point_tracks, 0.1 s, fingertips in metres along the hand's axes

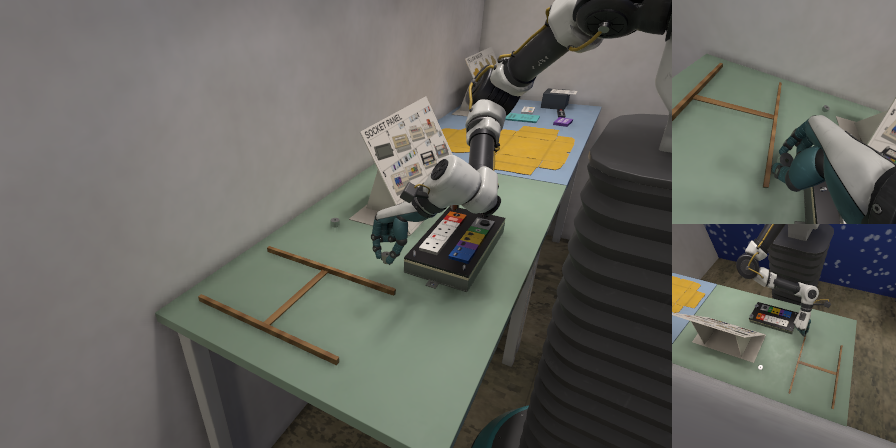R 104 67 921, -16 94 31, -67 -33 66, 5, tips 15 33 124, 15 62 125, 7 45 63, -10 43 56, -22 42 51. Base. Camera 599, -4 -87 -48
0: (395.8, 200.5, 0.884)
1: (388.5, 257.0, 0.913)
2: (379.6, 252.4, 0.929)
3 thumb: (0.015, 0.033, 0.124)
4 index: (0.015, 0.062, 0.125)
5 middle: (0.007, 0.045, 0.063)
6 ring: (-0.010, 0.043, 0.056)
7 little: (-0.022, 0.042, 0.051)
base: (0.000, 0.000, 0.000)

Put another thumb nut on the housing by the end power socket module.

0: (397.5, 198.7, 0.888)
1: (389.1, 254.6, 0.917)
2: (382.1, 251.0, 0.931)
3 thumb: (0.016, 0.045, 0.120)
4 index: (0.017, 0.049, 0.121)
6 ring: (-0.010, 0.044, 0.055)
7 little: (-0.021, 0.041, 0.051)
base: (-0.047, 0.011, 0.000)
